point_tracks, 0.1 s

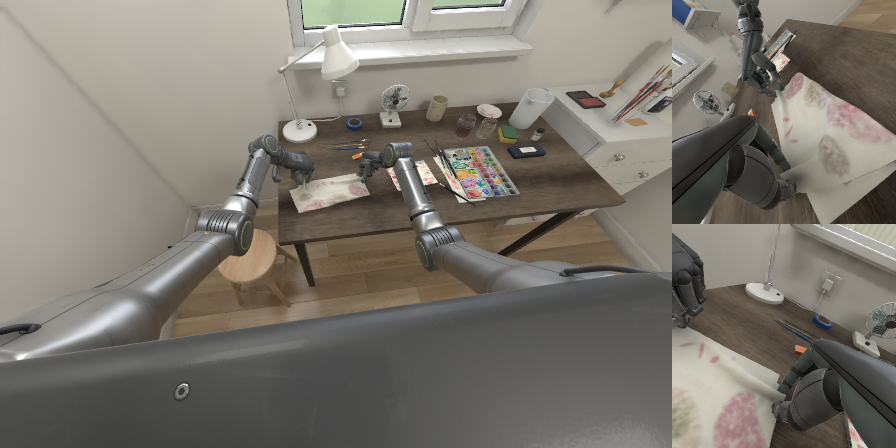R 113 -197 950, -20 55 81, -24 -83 51, 1, tips 18 42 148, 19 70 150, 8 52 89, -12 48 78, -25 47 71. L -132 -180 939, -6 36 93, -95 28 -17, 3, tips 17 -39 148, 19 -68 149, 7 -52 89, -12 -48 79, -26 -46 71. Camera 728, 0 -52 -85
0: (371.1, 153.8, 0.853)
1: (362.5, 178.3, 0.945)
2: (361.0, 174.8, 0.955)
3: (0.018, 0.042, 0.148)
4: (0.019, 0.070, 0.150)
5: (0.008, 0.052, 0.089)
6: (-0.012, 0.048, 0.078)
7: (-0.025, 0.047, 0.071)
10: (301.1, 162.6, 0.828)
11: (300.7, 180.8, 0.937)
12: (306.1, 179.5, 0.941)
13: (0.017, -0.039, 0.148)
14: (0.019, -0.068, 0.149)
15: (0.007, -0.052, 0.089)
16: (-0.012, -0.048, 0.079)
17: (-0.026, -0.046, 0.071)

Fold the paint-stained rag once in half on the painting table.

0: (371.2, 155.1, 0.856)
1: (362.7, 179.5, 0.947)
2: (361.2, 176.1, 0.957)
3: (0.017, 0.046, 0.148)
4: (0.019, 0.064, 0.150)
5: (0.007, 0.052, 0.088)
6: (-0.012, 0.048, 0.079)
10: (302.3, 163.2, 0.832)
11: (302.3, 181.4, 0.941)
12: (306.9, 180.2, 0.945)
13: (0.018, -0.045, 0.147)
14: (0.020, -0.064, 0.149)
15: (0.008, -0.052, 0.088)
17: (-0.025, -0.046, 0.071)
